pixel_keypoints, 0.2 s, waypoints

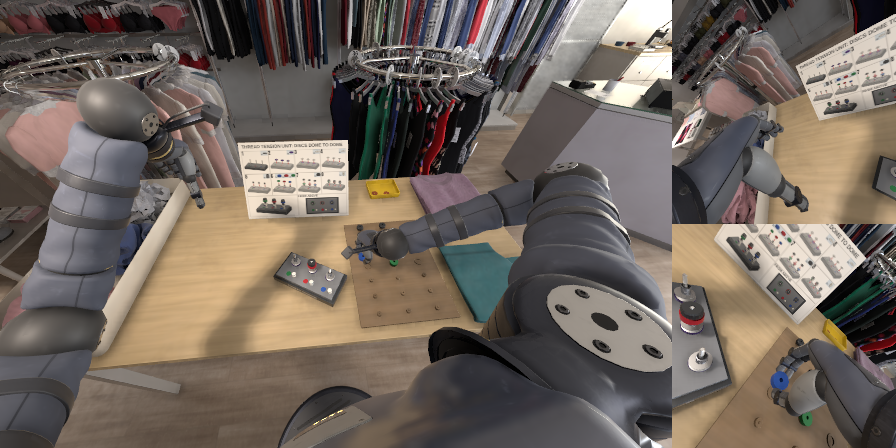R 90 104 721, 0 67 74, -24 -72 65, 22, tips 16 29 124, 24 67 125, 6 65 125, -10 43 56, -22 42 51. L -305 -82 491, 0 67 74, 47 65 -59, 96, tips 15 12 123, 21 -106 124, 4 -106 125, -13 -107 122, -28 -104 102. Base. Camera 686, 0 -67 -74

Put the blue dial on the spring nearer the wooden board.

R521511463519553473517543461t501507498i499497499m500497499r500500500l500500500 L331364501 B500500500
